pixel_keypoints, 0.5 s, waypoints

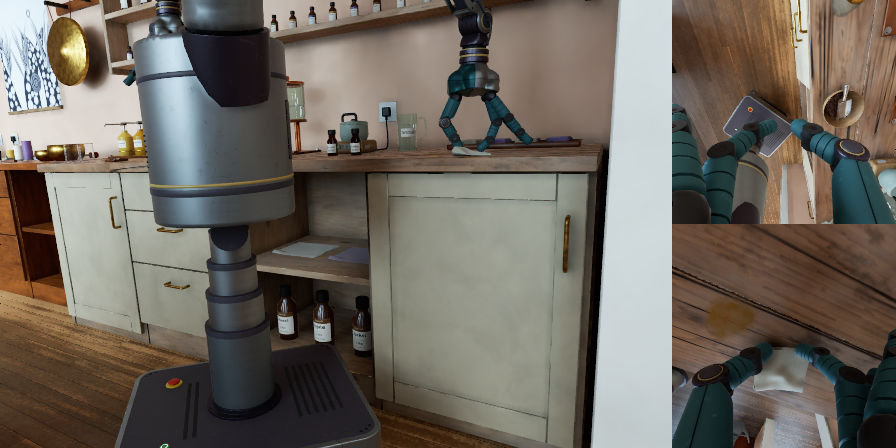R 412 -247 1428, 2 97 22, 99 1 -13, 39, tips 0 -35 232, 37 165 206, 0 32 235, -37 159 212. L -566 -490 1655, 5 98 20, 61 -19 77, 22, tips 0 27 232, 37 -160 210, 0 -24 234, -37 -164 207. Camera 992, -5 -98 -20

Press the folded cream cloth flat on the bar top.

R634321501620381501643381501t500500500i500500500m500500500r500506494 L337241500t500500500i500495495m500501500r500500500
